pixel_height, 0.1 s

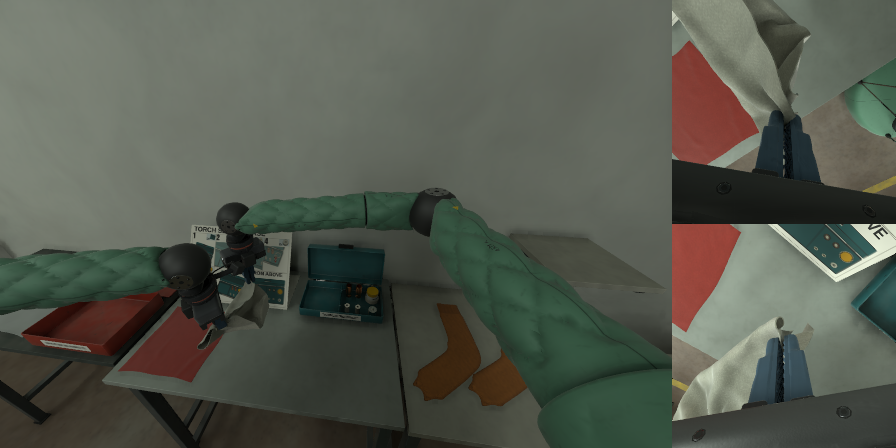R -263 487 518, 0 100 0, 74 0 67, 3. L -285 490 367, 2 99 15, 54 12 -83, 4. Camera 718, 0 49 87, 100 0 0

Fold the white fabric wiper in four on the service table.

R249278230500500500502 L220321228500500500496
